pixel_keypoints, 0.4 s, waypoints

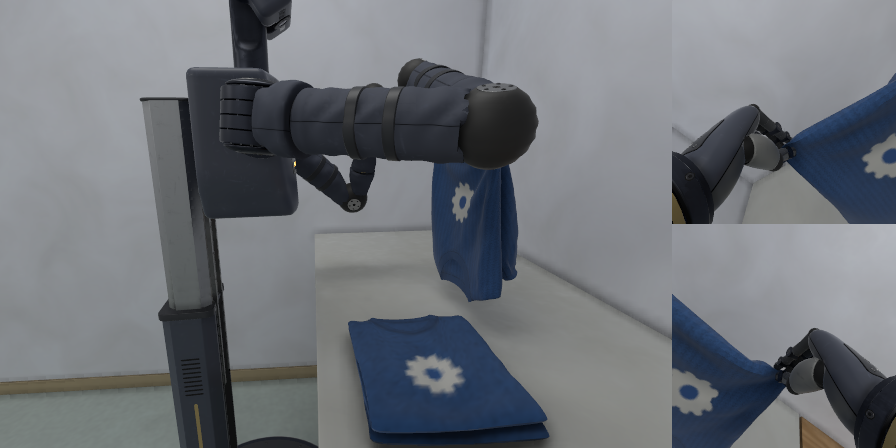R 335 -178 751, 50 81 31, 83 -55 8, 0, tips 13 39 124, 22 51 126, 2 51 126, -13 47 122, -27 49 109. L 291 -229 974, 51 83 24, -86 51 5, 1, tips 19 -36 125, 22 -54 127, 4 -51 126, -13 -47 122, -28 -48 109. Base. Camera 447, -2 -97 -23

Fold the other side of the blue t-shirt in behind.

R633297499651379499658371499t507536480i496476488m504487493r500500500l500500500 L584317500601377500604373500t501462480i496526488m501512494r500499500l500500500 B500500354
